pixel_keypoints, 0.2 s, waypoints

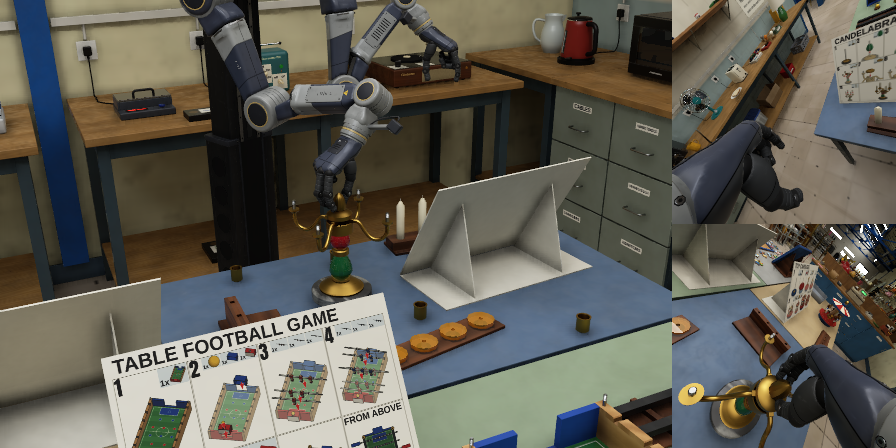R 4 -45 1615, 2 92 39, -79 26 -56, 21, tips 8 28 124, 24 66 125, 5 62 124, -10 42 56, -22 42 51. L 295 -410 2096, 3 92 38, -96 -8 28, 43, tips 15 -7 124, 15 -87 126, 6 -44 74, -10 -40 66, -21 -39 60. Base. Camera 811, -3 -92 -39

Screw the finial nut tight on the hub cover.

R501387500508462503494471496t503496500i500503500m500506500r500499501l500500500 L605214500593279500615280500t500500500i500500500m500500500r500500500l500500500 B500500500
